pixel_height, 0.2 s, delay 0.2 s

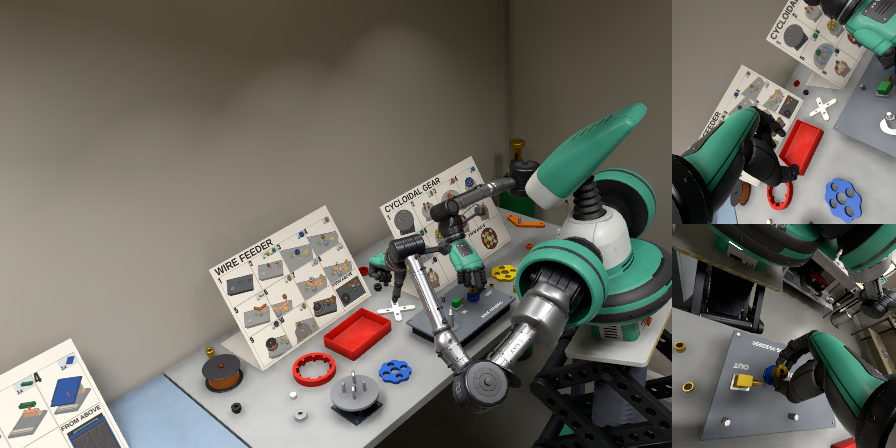R 243 1081 1556, 0 100 1, 40 1 -92, 16, tips 14 31 124, 24 62 125, 6 62 124, -10 40 60, -21 40 55. L 19 964 1413, -16 98 6, 25 10 -96, 33, tips 15 -14 124, 15 -79 126, 7 -44 74, -10 -41 66, -21 -39 59. Base. Camera 1169, -6 48 88, 99 12 0

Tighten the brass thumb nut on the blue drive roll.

R472286089499605500485t503519493i499491497m500492497r500500498l500501497 L390288206500500500501t500500501i500500500m500499499r500500500l500500500
